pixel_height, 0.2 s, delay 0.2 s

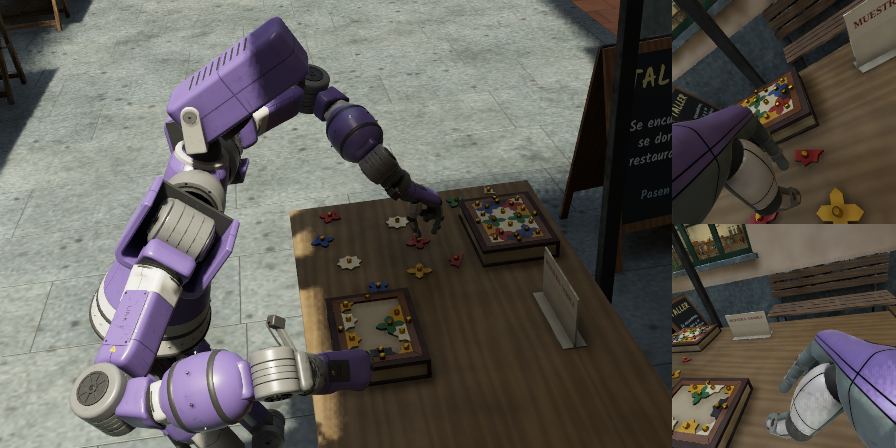R -58 923 1070, -2 70 71, 100 0 2, 15, tips 15 26 124, 15 68 125, 6 44 74, -10 40 66. L 126 1035 1667, -1 100 0, -95 -1 -31, 13, tips 15 -27 125, 15 -66 125, 6 -44 74, -10 -40 65. Base. Camera 1135, -4 51 86, 100 9 0

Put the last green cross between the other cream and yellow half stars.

R348366212500500500499t500500500i500500500m500500500r500500500 L435211101500501500501t500500500i500500500m500500500r500500499 B500500500
